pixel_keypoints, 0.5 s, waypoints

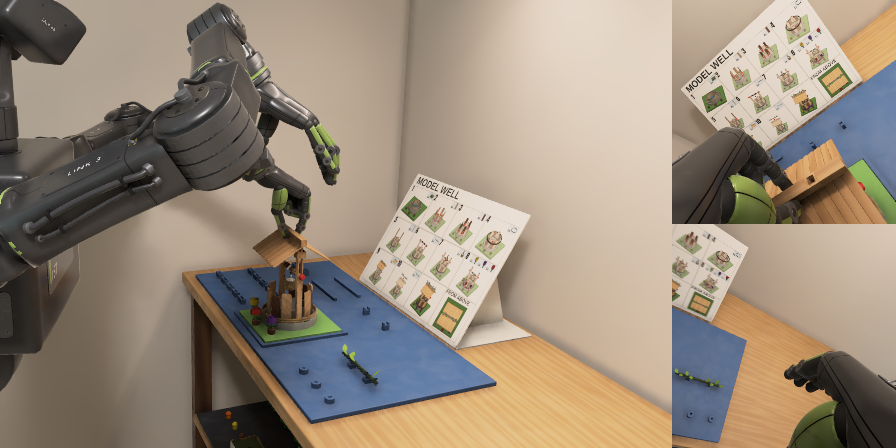R -69 -73 1052, -4 96 26, 99 0 16, 96, tips 15 -12 123, 21 106 124, 4 106 125, -13 107 122, -28 104 102. L -88 14 1426, -1 96 28, -90 12 -42, 1, tips 15 -35 124, 16 -58 125, 7 -45 63, -10 -42 56, -22 -41 51. Base. Camera 601, 4 -96 -26

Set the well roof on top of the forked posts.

R455301500t500500500 L454428501451516502459514500t501492497i501507498m500500500r500500500l501500500 B500500500
